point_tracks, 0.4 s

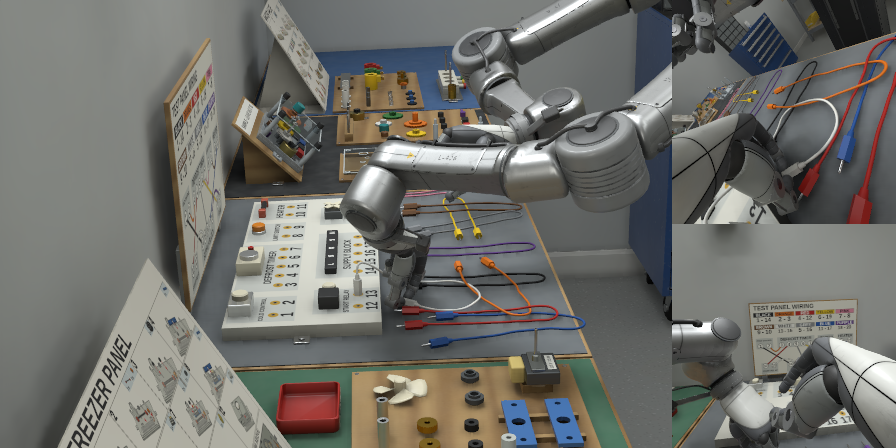R 165 -58 1758, -50 83 -25, -86 -45 24, 11, tips 15 31 134, 17 70 135, 7 47 80, -11 43 71. L 106 123 1771, -7 91 41, -50 32 -80, 0, tips 18 -37 122, 19 -60 123, 7 -47 74, -11 -44 66. Base. Camera 734, -5 -94 -34
0: (475.9, 124.6, 1.788)
1: (448.8, 190.6, 1.754)
2: (431.4, 182.0, 1.762)
3: (0.015, 0.031, 0.134)
4: (0.017, 0.070, 0.135)
5: (0.007, 0.047, 0.080)
6: (-0.011, 0.043, 0.071)
10: (409.3, 231.8, 1.721)
11: (399.1, 303.0, 1.763)
12: (404.8, 298.2, 1.779)
13: (0.018, -0.037, 0.122)
14: (0.019, -0.060, 0.123)
15: (0.007, -0.047, 0.074)
16: (-0.011, -0.044, 0.066)
base: (0.000, 0.000, 0.000)

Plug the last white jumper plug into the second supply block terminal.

0: (473.0, 130.2, 1.789)
1: (445.8, 196.3, 1.755)
2: (428.5, 187.7, 1.762)
3: (0.016, 0.031, 0.134)
4: (0.016, 0.070, 0.135)
5: (0.006, 0.047, 0.080)
10: (401.9, 214.8, 1.718)
11: (399.1, 288.6, 1.753)
12: (403.8, 283.7, 1.770)
13: (0.018, -0.043, 0.120)
14: (0.020, -0.054, 0.121)
15: (0.007, -0.047, 0.075)
